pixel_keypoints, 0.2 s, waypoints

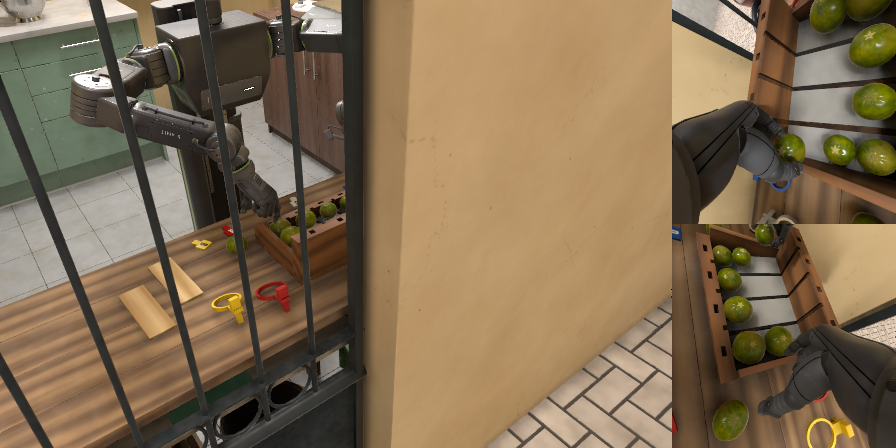R -180 -23 1291, -19 74 64, 95 30 -6, 46, tips 12 -1 105, 13 79 105, 5 37 62, -8 33 55, -18 33 50. L 78 -85 1387, 30 67 68, 7 -72 69, 20, tips 13 -16 104, 12 -62 105, 5 -37 55, -8 -34 50, -18 -34 45. Base. Camera 841, -3 -82 -57

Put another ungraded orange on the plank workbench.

R450422491432477493455490491t500500500i500501500m500500500r500500500l500500499 L533381526544428522544438530t500488498i502513497m500500499r500500498l500500499 B500500500
